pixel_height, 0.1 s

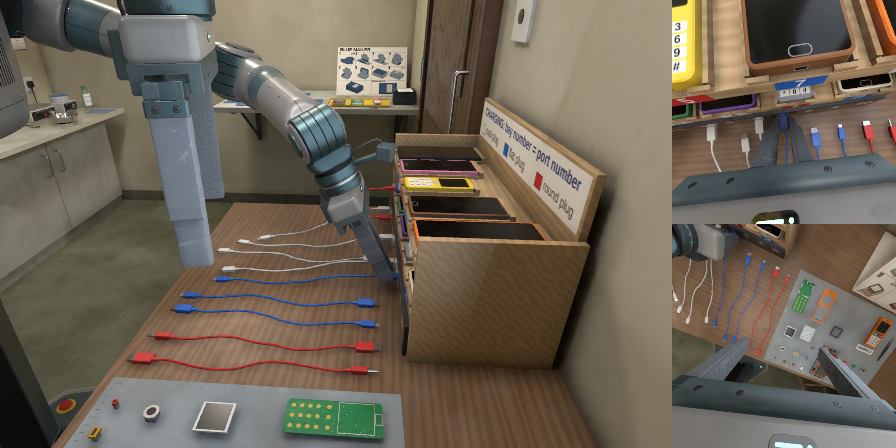R -124 163 345, 0 100 0, 18 0 -98, 128. L 82 383 586, 43 90 -4, -8 0 -100, 19. Camera 416, 0 45 89, 100 0 0

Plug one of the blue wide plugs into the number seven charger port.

R204213253500500500500 L383269034500500500514
